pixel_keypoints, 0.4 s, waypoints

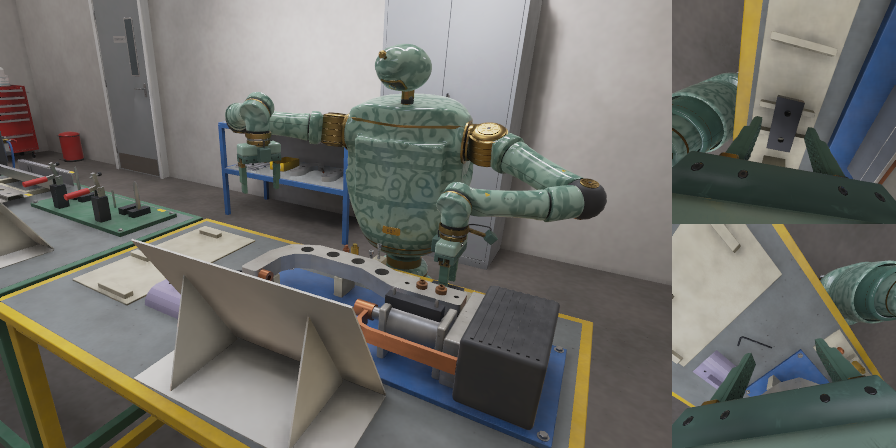R -211 -105 1207, -2 93 36, 84 -18 51, 84. L 276 144 1067, -1 93 36, -52 31 -80, 60. Base. Camera 545, 2 -93 -36

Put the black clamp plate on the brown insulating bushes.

R422379500 L614526505604602504613582504 B500500500
